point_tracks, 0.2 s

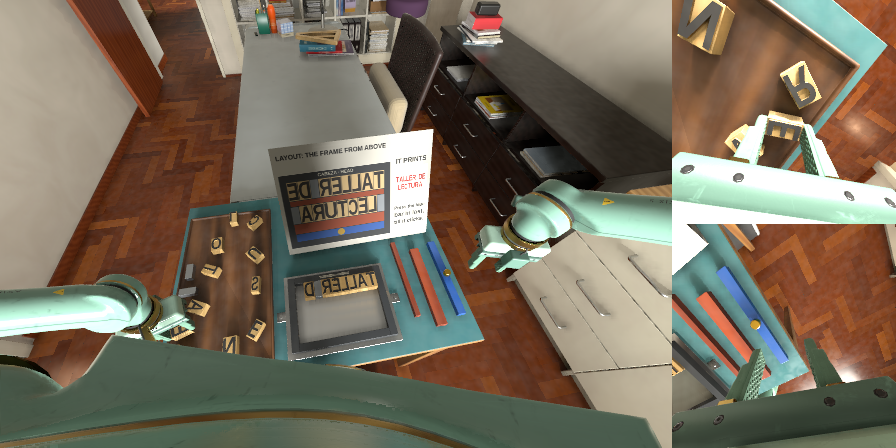R 345 93 571, 0 57 82, 99 11 -8, 50. L -366 247 580, 0 57 83, -89 38 -26, 41. Base. Camera 654, 0 -56 -83
0: (516.7, 236.3, 0.472)
1: (469.6, 261.7, 0.574)
2: (501.0, 265.4, 0.569)
10: (145.3, 315.7, 0.481)
11: (163.9, 335.5, 0.572)
12: (191.4, 322.6, 0.588)
base: (0.000, 0.000, 0.000)

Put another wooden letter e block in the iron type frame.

0: (516.7, 236.3, 0.473)
1: (469.6, 261.6, 0.574)
2: (501.0, 265.4, 0.569)
10: (139.9, 313.7, 0.466)
11: (162.1, 333.2, 0.558)
12: (185.8, 322.2, 0.571)
